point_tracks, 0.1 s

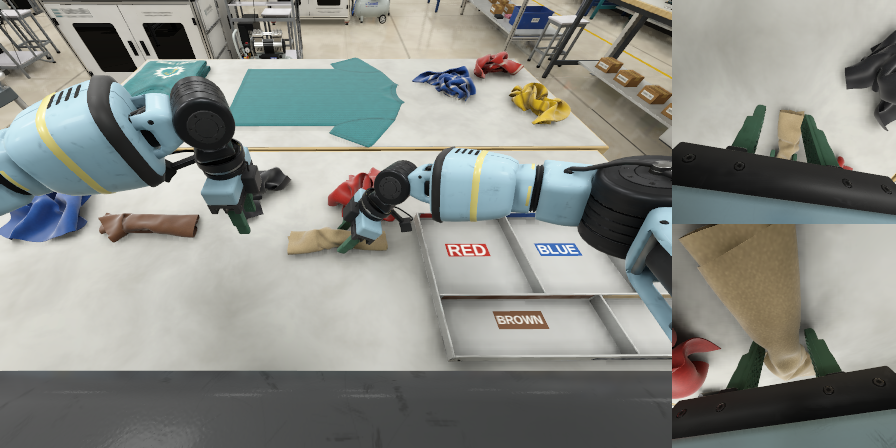R 17 35 635, -47 55 69, 0 78 -62, 50. L -171 -14 502, 0 62 79, -1 -79 62, 44. Base. Head 0 52. Camera 1360, 0 -62 -79
0: (370.0, 208.6, 0.552)
1: (341.7, 226.1, 0.657)
2: (342.2, 249.7, 0.613)
10: (224.6, 166.6, 0.407)
11: (248.8, 203.4, 0.521)
12: (242.0, 229.3, 0.482)
base: (0.000, 0.000, 0.000)
head: (0.000, 0.908)

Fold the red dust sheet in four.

0: (373.4, 205.0, 0.543)
1: (344.2, 223.3, 0.647)
2: (344.8, 247.0, 0.604)
10: (224.6, 166.5, 0.407)
11: (248.8, 203.4, 0.521)
12: (242.0, 229.3, 0.481)
head: (-0.001, 0.907)
